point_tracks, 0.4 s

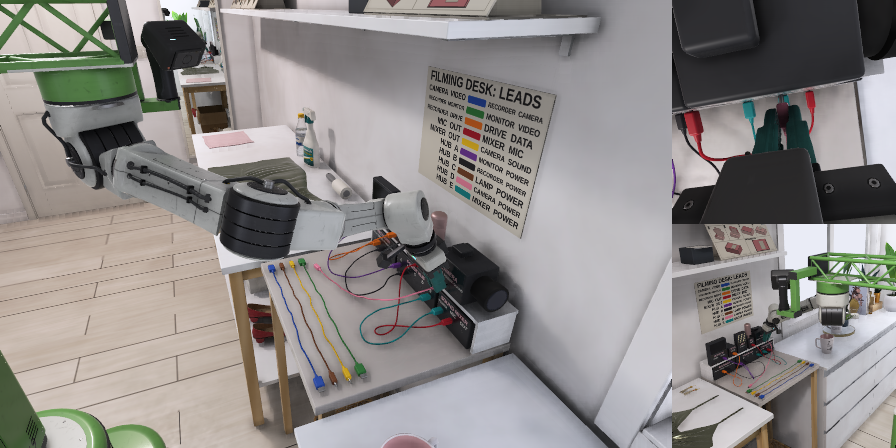R 231 135 919, 40 72 57, 35 45 -82, 11. Base. Camera 1492, -1 -88 -48
0: (421.3, 245.9, 0.851)
1: (432.1, 278.3, 0.932)
2: (439.6, 285.9, 0.906)
base: (0.000, 0.000, 0.000)

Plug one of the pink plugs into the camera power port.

0: (423.7, 245.1, 0.853)
1: (435.7, 278.7, 0.929)
2: (440.6, 283.6, 0.913)
